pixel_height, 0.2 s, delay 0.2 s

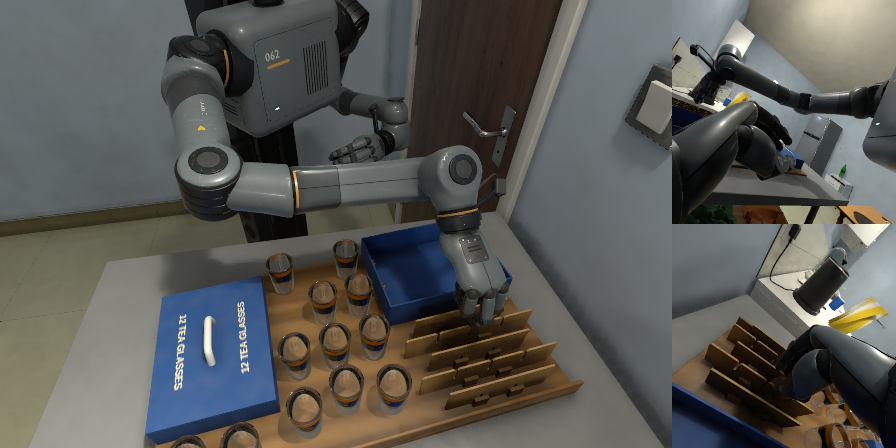R 198 513 348, 1 100 -7, 24 -7 -97, 10, tips 17 34 123, 25 60 125, 6 60 125, -13 40 67. L -22 478 752, -93 15 -33, -23 47 85, 15, tips 17 -31 123, 25 -63 124, 6 -63 124, -14 -63 121. Camera 627, -3 68 73, 100 5 0

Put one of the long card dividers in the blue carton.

R474312100499501499501t500500500i500499500m500500500r500500500 L335156149500500500501t500501500i500500500m500500500r499500500
